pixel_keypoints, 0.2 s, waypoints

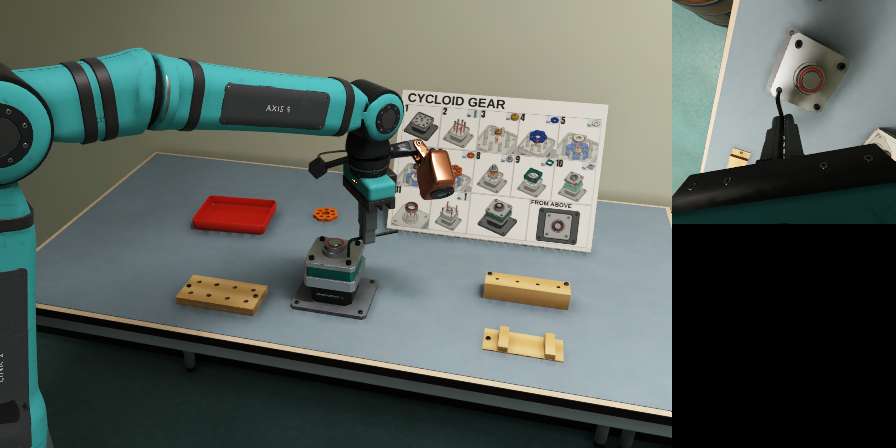R 54 18 1188, 0 87 49, -37 -46 81, 4. Camera 749, -1 -87 -49

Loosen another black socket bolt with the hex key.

R532424499532522500529514497
